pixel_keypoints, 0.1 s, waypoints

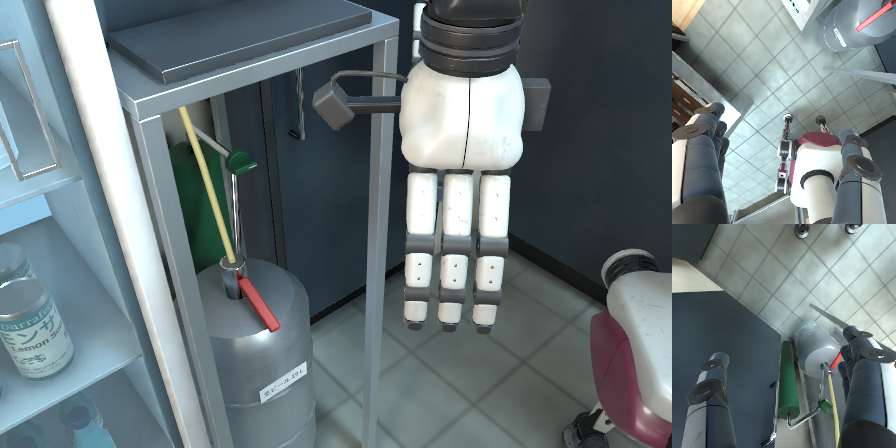R 150 -272 906, 1 79 62, -9 62 -78, 126, tips 0 -75 145, 23 74 147, 0 74 147, -23 74 147. L 84 12 447, 2 79 62, 9 -62 78, 126, tips 0 76 145, 23 -74 147, 0 -74 147, -23 -74 147. Camera 1175, -1 -79 -62

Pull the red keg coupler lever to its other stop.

R596182542589266536592323541 L586470641589553603594739631
